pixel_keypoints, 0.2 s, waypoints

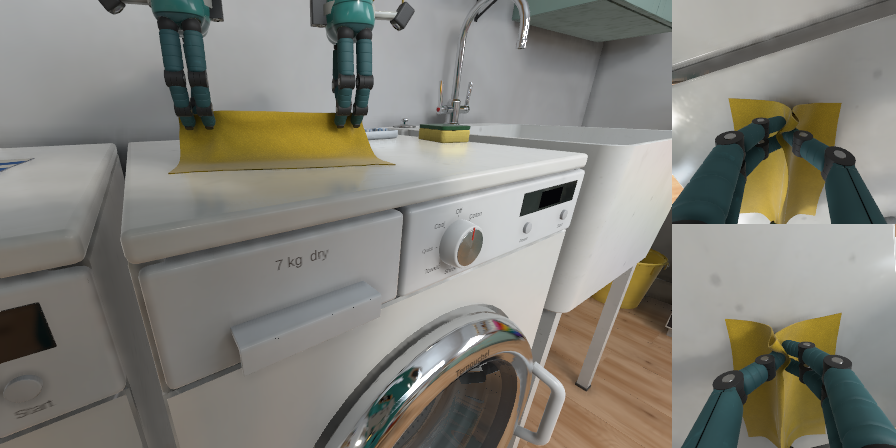R 15 -149 414, 0 93 36, 24 34 -91, 0, tips 0 -7 146, 12 5 147, -12 6 147. L -169 -134 376, 0 93 36, -23 -35 91, 0, tips 0 7 146, 12 -6 147, -12 -6 147. Camera 64, 0 -93 -35

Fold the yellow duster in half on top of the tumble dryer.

R508131455501287508504291513t500510495i500494497m500493497 L333118450358283509355286515t500491496i500507497m500507497
